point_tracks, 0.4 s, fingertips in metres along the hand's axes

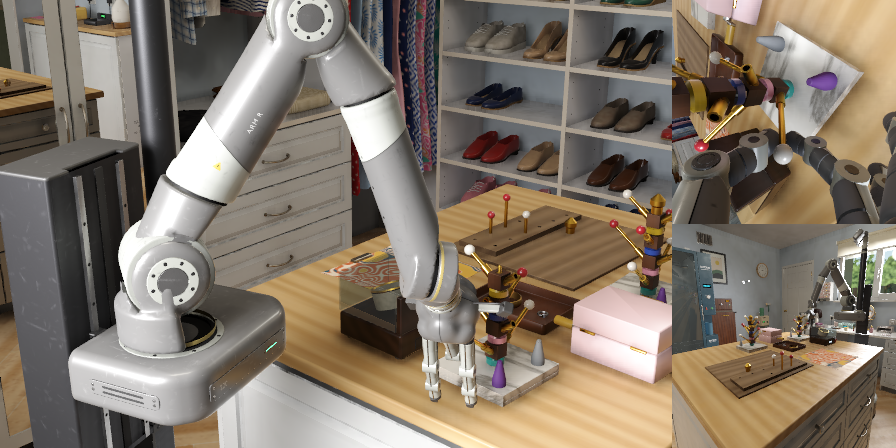R 215 188 1566, 30 44 85, -22 89 -39, 3, tips 0 -16 176, 30 107 170, 0 10 178, -30 106 170. Base. Camera 823, -2 -94 -34
0: (448.8, 308.8, 1.464)
1: (463.7, 328.4, 1.570)
2: (461.5, 340.9, 1.561)
3 thumb: (0.000, -0.016, 0.176)
4 index: (0.030, 0.107, 0.170)
5 middle: (0.000, 0.010, 0.178)
6 ring: (-0.030, 0.106, 0.170)
base: (0.000, 0.000, 0.000)

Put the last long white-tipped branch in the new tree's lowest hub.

0: (452.8, 311.0, 1.472)
1: (467.4, 331.0, 1.578)
2: (465.4, 342.1, 1.570)
3 thumb: (0.000, -0.012, 0.174)
4 index: (0.030, 0.106, 0.170)
5 middle: (0.000, 0.003, 0.176)
